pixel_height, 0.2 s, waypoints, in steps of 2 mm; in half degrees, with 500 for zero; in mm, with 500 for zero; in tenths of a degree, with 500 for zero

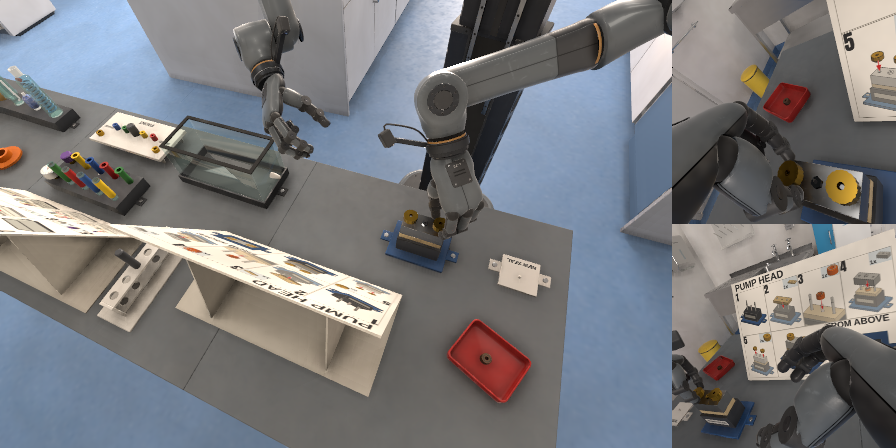R -81 449 487, 76 55 -34, -42 1 -91, 62, tips 17 7 124, 27 86 124, 6 86 124, -13 40 66. L 151 529 323, 2 100 1, -34 -1 94, 14, tips 17 -24 123, 25 -66 125, 6 -44 75, -13 -40 66. Base. Camera 1420, -7 85 53, 100 8 0

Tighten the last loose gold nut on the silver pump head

R313134486500500500501t500499500i500500500m500500500r500500500 L441221446499488499497t500498500i500502500m500500500r500500500 B500501500
